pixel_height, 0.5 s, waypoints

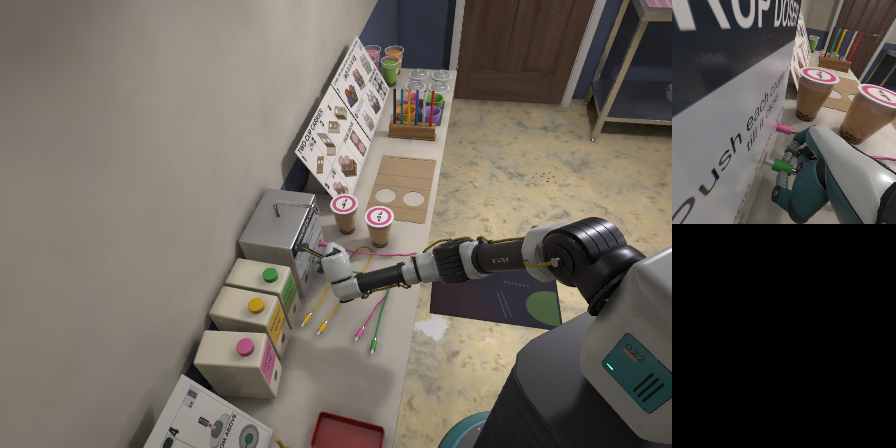R -148 1065 802, -43 89 15, 34 0 94, 3, tips 18 34 106, 19 59 108, 6 45 62, -10 43 55, -22 42 51. Base. Camera 1099, -7 74 67, 100 10 0

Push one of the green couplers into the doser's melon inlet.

R319263038501501502497t501510495i501488493m500500500r500500500l501499501 B500500500
